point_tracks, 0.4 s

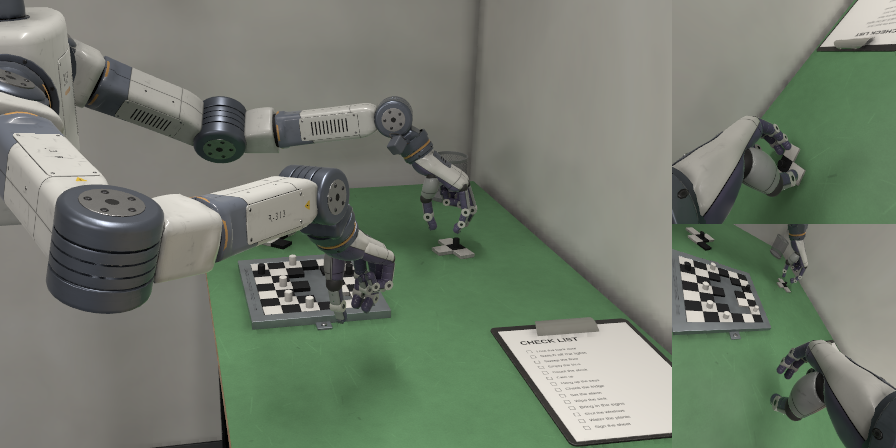R 22 115 1216, 0 94 35, 60 -28 75, 30, tips 15 24 124, 24 70 125, 6 69 125, -10 40 66, -21 39 60. L 204 0 1637, -1 94 34, -98 -7 18, 30, tips 15 -24 124, 23 -69 125, 6 -70 125, -10 -40 66, -21 -39 60. Base. Camera 1432, 0 -94 -35
0: (351.4, 224.8, 1.174)
1: (339.8, 312.4, 1.197)
2: (361.1, 299.8, 1.234)
3: (0.015, 0.024, 0.124)
4: (0.024, 0.070, 0.125)
5: (0.006, 0.069, 0.125)
6: (-0.010, 0.040, 0.066)
7: (-0.021, 0.039, 0.060)
10: (447.7, 161.0, 1.596)
11: (431.0, 222.1, 1.641)
12: (457.9, 224.1, 1.632)
13: (0.015, -0.024, 0.124)
14: (0.023, -0.069, 0.125)
15: (0.006, -0.070, 0.125)
16: (-0.010, -0.040, 0.066)
17: (-0.021, -0.039, 0.060)
base: (0.000, 0.000, 0.000)

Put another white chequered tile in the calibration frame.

4: (0.024, 0.069, 0.125)
7: (-0.021, 0.039, 0.059)
10: (458.0, 165.0, 1.628)
11: (441.6, 225.5, 1.670)
12: (468.1, 225.8, 1.669)
16: (-0.010, -0.041, 0.065)
